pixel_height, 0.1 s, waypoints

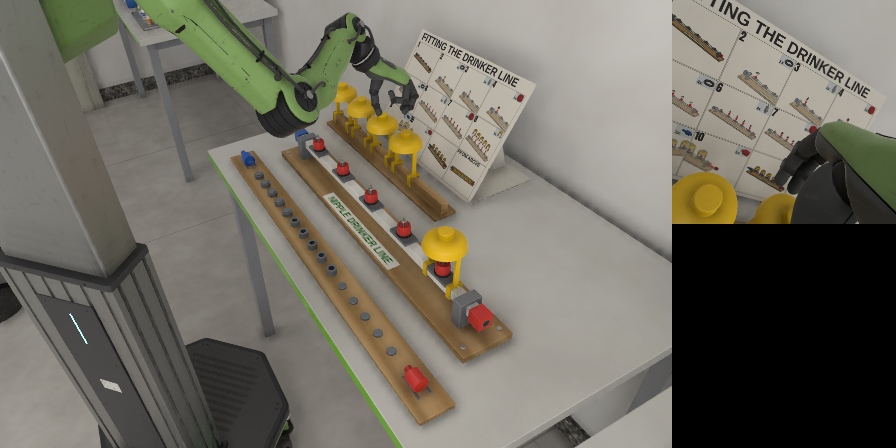R 92 597 1149, -1 100 0, 99 0 16, 44, tips 15 17 124, 24 76 125, 7 76 125, -10 40 66. Base. Camera 786, -4 63 77, 100 7 0

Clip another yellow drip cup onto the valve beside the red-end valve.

R399113183500513500501t499500500i500500500m500499500r500500499 B500500501
